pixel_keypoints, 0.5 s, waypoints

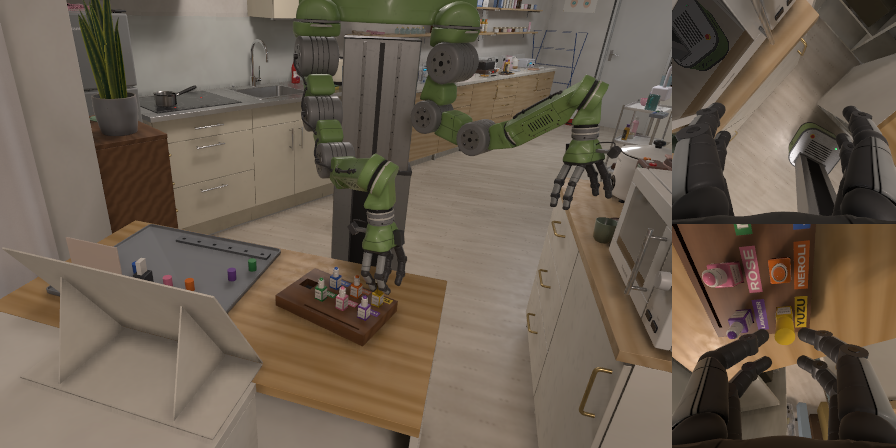R 114 135 1050, 10 94 33, 60 -32 73, 32, tips 18 -24 147, 18 24 147, -18 23 146, -18 -23 146. L 622 -66 1157, 10 95 29, -91 21 -36, 126, tips 18 74 147, 18 -74 147, -18 -74 147, -18 74 147. Base. Camera 672, 4 -90 -43

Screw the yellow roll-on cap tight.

R545515497555589512542570520t500500500i500500500m500499500r500501500 L745389500722468500763452500 B500500500
